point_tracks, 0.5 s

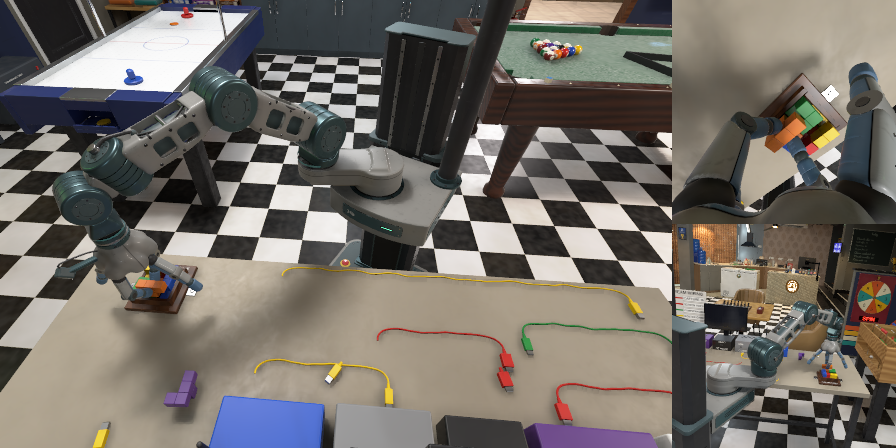R -415 134 727, 0 68 74, 8 -74 67, 15, tips 0 -17 158, 109 0 150, 0 18 158, -109 0 150. Base. Camera 695, 1 -69 -72
0: (123.1, 249.8, 0.639)
1: (145.1, 289.8, 0.716)
2: (152.5, 276.2, 0.739)
3: (0.000, -0.017, 0.158)
4: (0.109, 0.000, 0.150)
5: (0.000, 0.018, 0.158)
6: (-0.109, 0.000, 0.150)
base: (0.000, 0.000, 0.000)

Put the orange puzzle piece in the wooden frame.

0: (124.7, 252.0, 0.644)
1: (147.8, 288.7, 0.725)
2: (152.1, 280.7, 0.740)
3: (0.000, -0.013, 0.156)
5: (0.000, 0.011, 0.155)
